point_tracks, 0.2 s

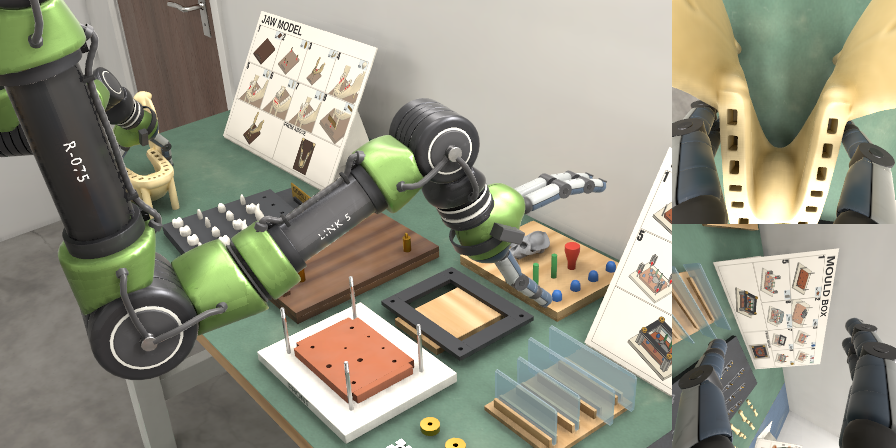R 267 19 1027, 85 18 50, 32 -92 -21, 126, tips 0 -75 146, 12 74 147, -12 74 147. L -404 -109 1800, -10 69 71, 82 -34 45, 118, tips 0 66 146, 12 -72 147, -12 -66 147. Base. Camera 809, -10 -87 -49
0: (484.8, 220.8, 0.968)
1: (540.1, 295.8, 1.043)
2: (586.7, 181.1, 1.012)
3: (0.000, -0.075, 0.146)
4: (0.012, 0.074, 0.147)
5: (-0.012, 0.074, 0.147)
10: (134.8, 124.9, 1.714)
11: (168.7, 159.7, 1.831)
12: (106.6, 180.9, 1.768)
13: (0.000, 0.066, 0.146)
14: (0.012, -0.072, 0.147)
15: (-0.012, -0.066, 0.147)
base: (0.000, 0.000, 0.000)

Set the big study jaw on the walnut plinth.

0: (484.9, 220.8, 0.968)
1: (540.2, 295.7, 1.043)
2: (586.7, 181.1, 1.012)
10: (133.6, 117.7, 1.707)
11: (164.7, 154.0, 1.821)
12: (109.0, 172.9, 1.765)
13: (0.000, 0.041, 0.150)
14: (0.012, -0.046, 0.152)
15: (-0.012, -0.041, 0.150)
